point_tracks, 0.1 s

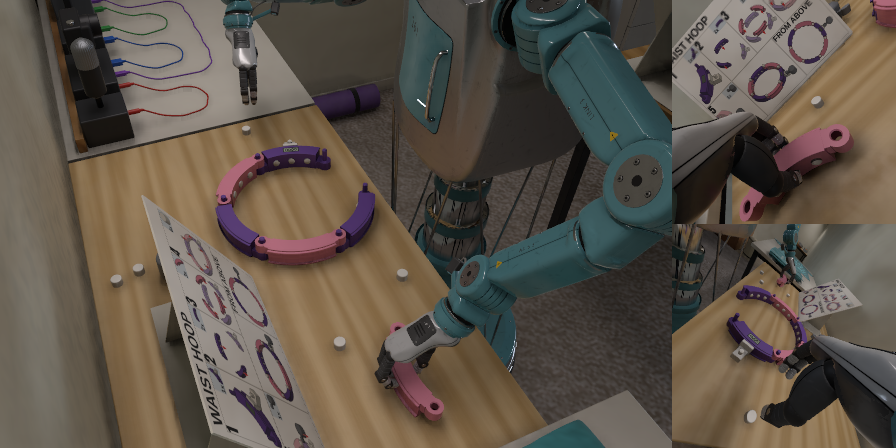R -195 -306 1406, 0 71 71, 10 70 -70, 53, tips 15 13 125, 21 80 125, 4 81 126. L 111 239 992, 0 71 70, 94 -23 24, 27, tips 15 -26 124, 23 -67 126, 4 -68 125. Base. Camera 897, 0 -71 -70
0: (244.6, 41.8, 1.321)
1: (249.8, 81.2, 1.431)
2: (249.9, 98.6, 1.380)
3: (0.015, 0.013, 0.125)
4: (0.021, 0.080, 0.125)
5: (0.004, 0.081, 0.126)
10: (410.1, 326.7, 0.907)
11: (416.6, 366.5, 0.997)
12: (390.1, 374.8, 0.986)
13: (0.015, -0.026, 0.124)
14: (0.023, -0.067, 0.126)
15: (0.004, -0.068, 0.125)
base: (0.000, 0.000, 0.000)

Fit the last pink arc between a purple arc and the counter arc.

0: (244.6, 41.7, 1.320)
1: (249.8, 81.1, 1.431)
2: (249.9, 98.5, 1.380)
10: (410.2, 327.3, 0.908)
11: (412.4, 368.3, 0.996)
12: (394.5, 373.9, 0.989)
13: (0.018, -0.049, 0.117)
14: (0.020, -0.051, 0.121)
15: (0.004, -0.060, 0.122)
